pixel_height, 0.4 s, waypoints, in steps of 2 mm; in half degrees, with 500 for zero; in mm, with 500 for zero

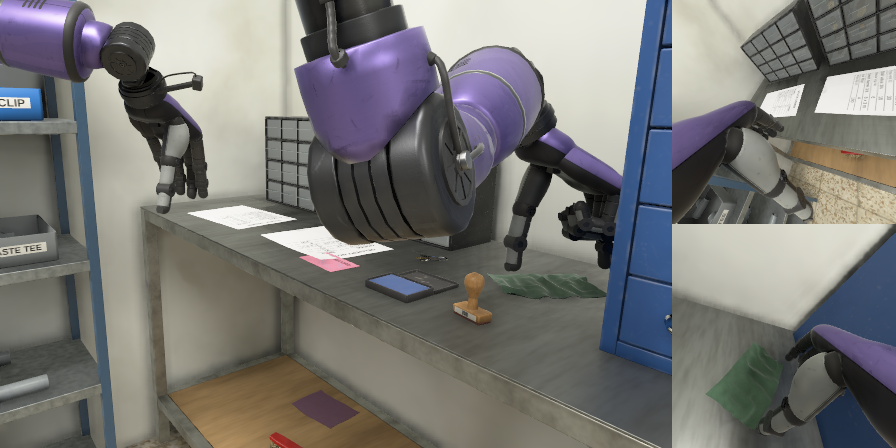R 407 254 888, 0 100 0, 99 0 12, 102, tips 26 -6 218, 26 170 220, 11 76 130, -17 70 116, -37 68 104. L -348 198 1160, 0 100 0, -11 0 -99, 168, tips 26 19 216, 37 -182 218, 7 -183 219, -22 -184 213, -49 -181 180. Camera 1207, 0 22 98, 100 -1 0

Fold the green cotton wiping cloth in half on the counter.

R559256476500501500497t500502500i500498500m500501500r499500500l500500500 L182195504
